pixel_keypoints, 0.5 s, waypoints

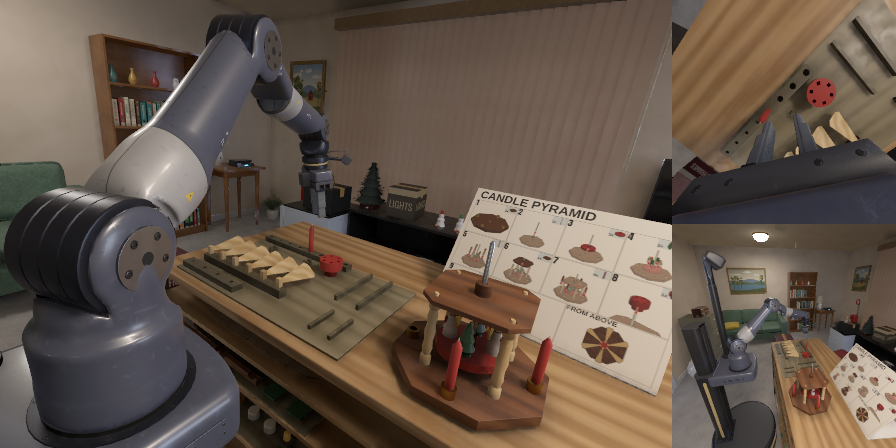R -47 -36 932, 5 94 34, 41 30 -86, 29. Base. Camera 1287, 7 -95 -30

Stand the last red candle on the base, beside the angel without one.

R473422550473480547478487549 B500500500
